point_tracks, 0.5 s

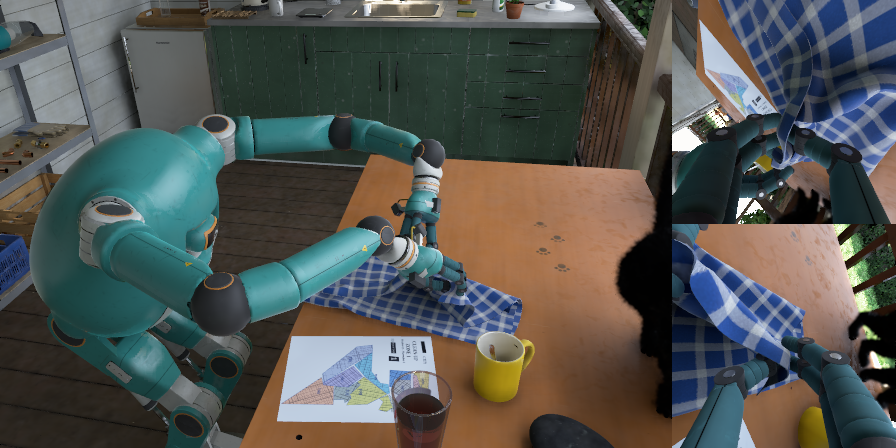R 236 123 1148, 72 44 54, 69 -36 -63, 0, tips 0 -6 145, 12 5 148, -12 4 147. L 173 76 1229, -13 97 -21, 72 24 66, 0, tips 0 6 141, 12 -10 144, -12 -7 144. Camera 783, -4 -86 -50
0: (415.3, 261.0, 1.083)
1: (450.4, 286.9, 1.154)
2: (458.7, 284.0, 1.142)
3: (0.000, -0.006, 0.145)
4: (0.012, 0.005, 0.148)
5: (-0.012, 0.004, 0.147)
10: (422.4, 204.5, 1.254)
11: (419.8, 260.1, 1.236)
12: (414.0, 258.2, 1.222)
13: (0.000, 0.006, 0.141)
14: (0.012, -0.010, 0.144)
15: (-0.012, -0.007, 0.144)

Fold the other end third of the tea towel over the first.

0: (436.7, 249.5, 1.075)
1: (467.4, 281.8, 1.144)
2: (474.8, 274.8, 1.140)
3: (0.000, 0.025, 0.125)
4: (0.012, -0.021, 0.132)
5: (-0.012, -0.020, 0.133)
10: (428.8, 209.5, 1.246)
11: (425.7, 265.6, 1.231)
12: (421.2, 264.0, 1.216)
13: (0.000, -0.013, 0.130)
14: (0.012, 0.008, 0.136)
15: (-0.012, 0.008, 0.136)
